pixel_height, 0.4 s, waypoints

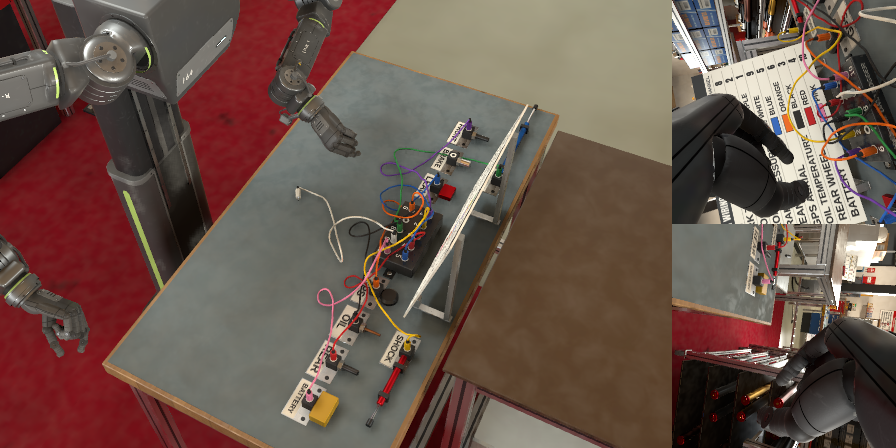R -505 1142 645, 14 71 -69, 98 0 19, 12, tips 13 22 105, 13 57 105, 6 36 62, -8 34 56, -18 33 50. L 7 1175 1159, 78 61 13, -16 0 99, 9, tips 13 -24 104, 13 -54 106, 6 -37 63, -8 -34 55, -18 -33 50. Base. Camera 1381, -2 78 63, 100 3 0

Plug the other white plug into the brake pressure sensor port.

R070348236500500500501i500500500m500500500r500500499l500500500 L340152183495468519501t500500500i500500499m500500500l500500500 B500500500
